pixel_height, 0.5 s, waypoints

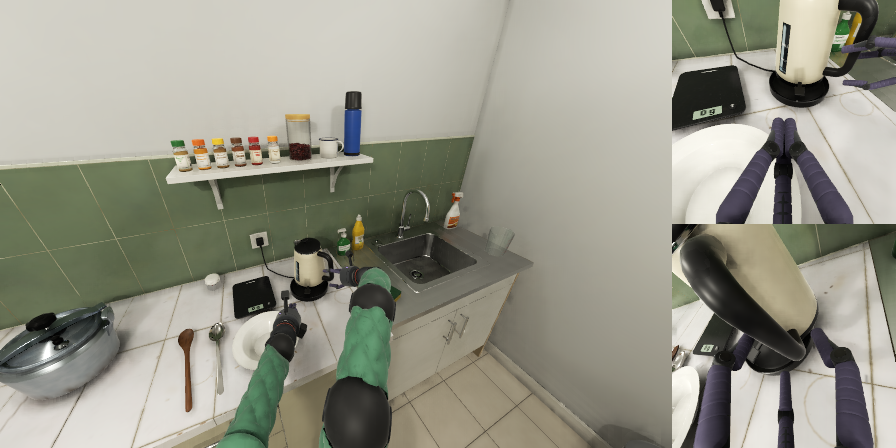R -21 668 791, -70 44 57, 61 -5 79, 71. L -161 654 598, -5 37 93, 85 -47 24, 2. Camera 770, 0 46 89, 100 0 0

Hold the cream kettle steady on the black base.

R327274092501500501485 L292306116500500500498
